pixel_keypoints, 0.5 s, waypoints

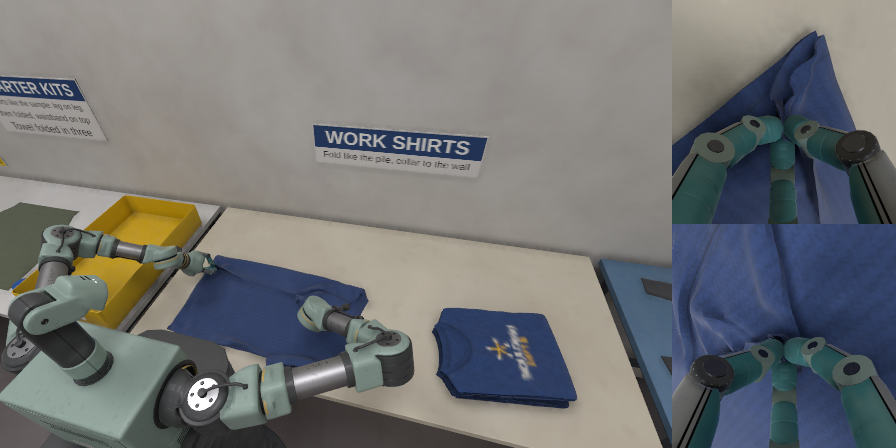R -50 318 1166, 3 31 95, -23 93 -30, 1, tips 0 -8 149, 8 4 149, -7 4 149. L -494 171 1366, 33 25 91, 13 -97 22, 2, tips 0 9 148, 7 -5 149, -8 -6 148. Base. Camera 1045, -4 -75 -66

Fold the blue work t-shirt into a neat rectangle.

R483610481486606485484624480t500521487i474486481m525485481 L354556500376556501374570499t500479487i477515482m525515482 B500500500
